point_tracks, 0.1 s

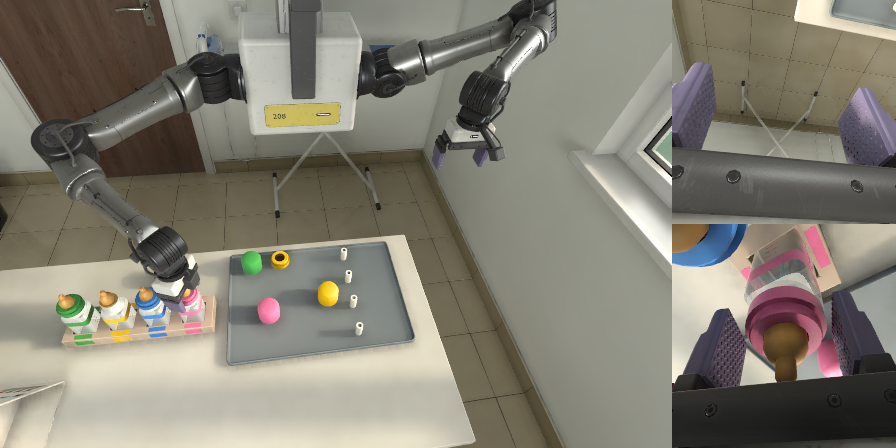R -361 165 901, -5 65 76, 20 -74 65, 66. L 292 -154 908, -5 65 76, -99 8 -14, 94. Base. Camera 940, 5 -65 -76
0: (169.1, 263.6, 0.810)
1: (174.6, 308.2, 0.874)
2: (191.3, 277.4, 0.929)
10: (473.6, 115.0, 0.818)
11: (434.5, 159.9, 0.900)
12: (479.3, 157.2, 0.916)
base: (0.000, 0.000, 0.000)

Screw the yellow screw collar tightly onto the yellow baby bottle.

0: (166.4, 253.2, 0.788)
1: (173.6, 301.1, 0.849)
2: (188.1, 267.6, 0.908)
